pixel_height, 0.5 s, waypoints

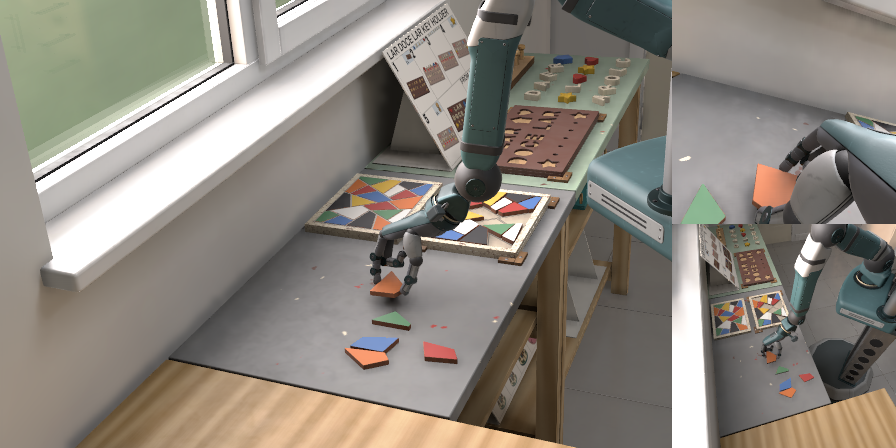R 28 831 1452, -28 91 -30, -73 0 68, 29, tips 15 16 124, 15 76 125, 6 44 70. Base. Camera 866, -4 44 90, 100 8 0

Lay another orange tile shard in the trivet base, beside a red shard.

R463232051497545498485t500504500i500496500m500500501 B500500500
